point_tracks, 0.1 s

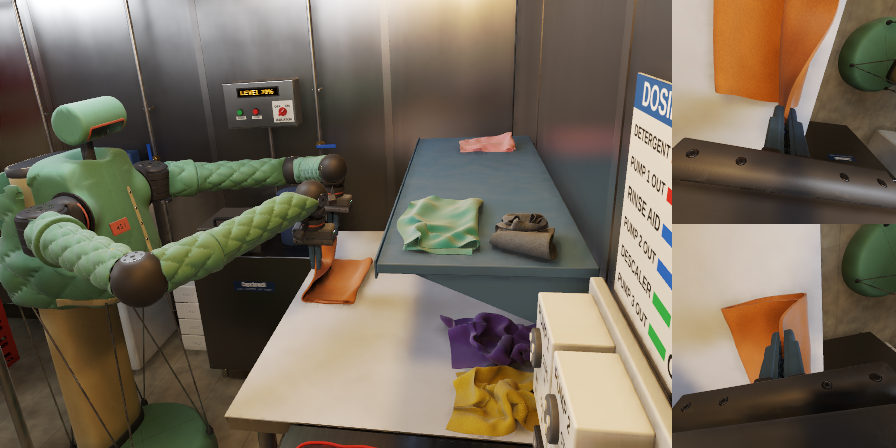R -55 114 1548, 5 90 43, -98 -3 17, 3. L -7 25 1756, 1 95 32, -96 -7 26, 3. Base. Camera 1646, -8 -94 -34
0: (312.6, 225.2, 1.496)
1: (319.4, 263.5, 1.546)
2: (311.5, 263.1, 1.550)
10: (332.4, 194.7, 1.718)
11: (329.5, 230.4, 1.759)
12: (336.3, 231.0, 1.753)
base: (0.000, 0.000, 0.000)

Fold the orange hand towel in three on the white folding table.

0: (323.9, 229.7, 1.492)
1: (326.4, 268.0, 1.544)
2: (319.5, 267.1, 1.547)
10: (342.5, 197.8, 1.715)
11: (336.6, 233.1, 1.757)
12: (342.9, 234.1, 1.752)
